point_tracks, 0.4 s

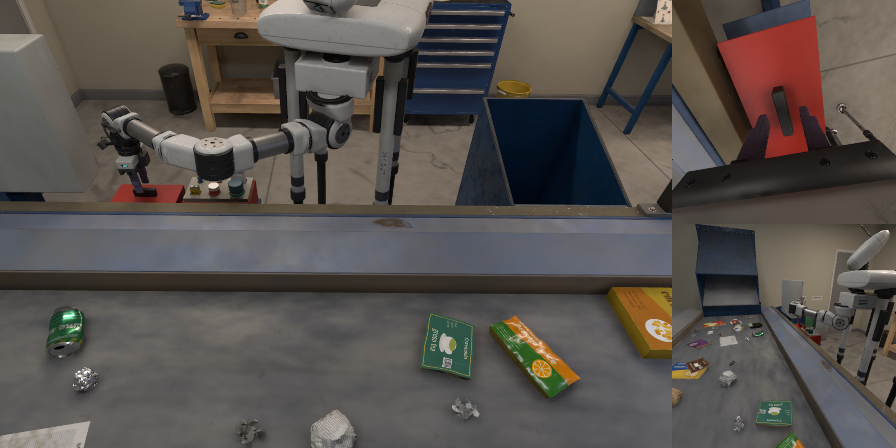R -606 -123 1306, -1 75 66, 0 -66 75, 41. Base. Camera 1756, 1 -75 -67
0: (128.9, 150.3, 1.227)
1: (137.6, 189.3, 1.284)
2: (144.4, 177.8, 1.329)
base: (0.000, 0.000, 0.000)

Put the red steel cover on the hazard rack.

0: (131.4, 157.6, 1.243)
1: (139.9, 195.8, 1.300)
2: (146.4, 184.2, 1.346)
